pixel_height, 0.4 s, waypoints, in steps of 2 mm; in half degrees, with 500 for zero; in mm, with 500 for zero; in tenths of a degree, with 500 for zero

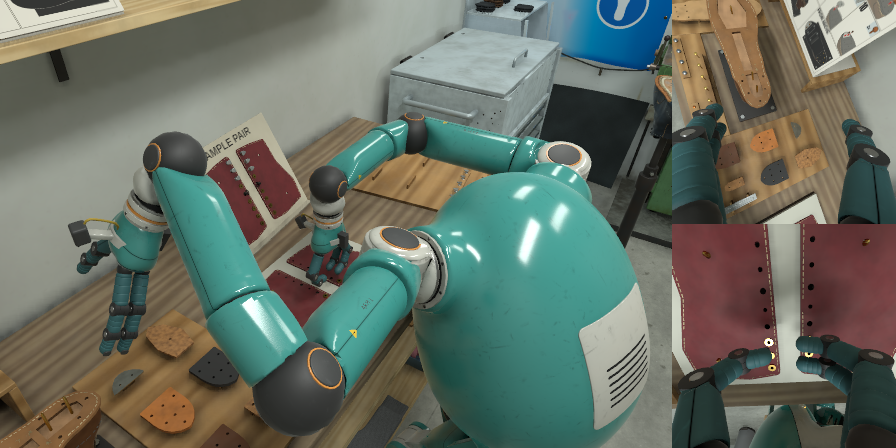R -16 730 818, 0 100 0, 56 1 83, 23, tips 0 -21 129, 12 19 131, -12 20 130. L -319 482 489, -54 82 -18, -55 -19 81, 126, tips 0 75 145, 12 -74 147, -12 -74 147. Base. Camera 1611, 0 58 81, 100 0 0

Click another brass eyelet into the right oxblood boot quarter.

R361235442500500500501t500500500i500500500m500500500 L099301565 B500500500
